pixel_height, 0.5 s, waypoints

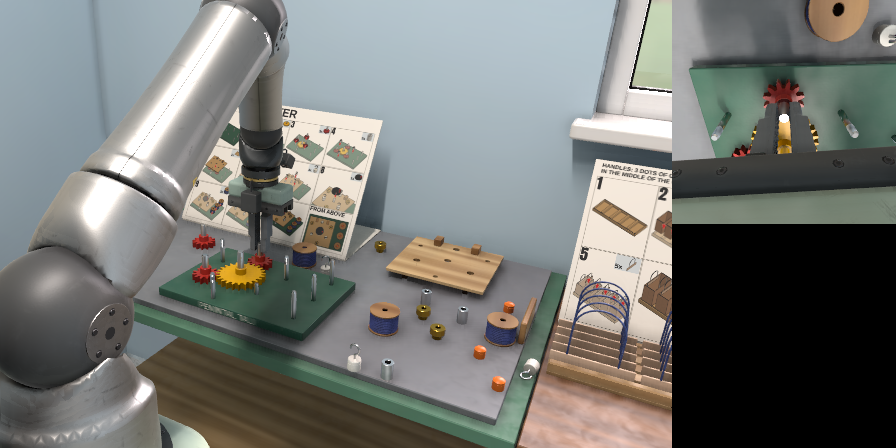R -120 463 1025, -1 100 -1, 92 0 -39, 11. Base. Camera 539, 2 38 93, 100 -5 0

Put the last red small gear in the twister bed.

R258238087500500500515 B500500500
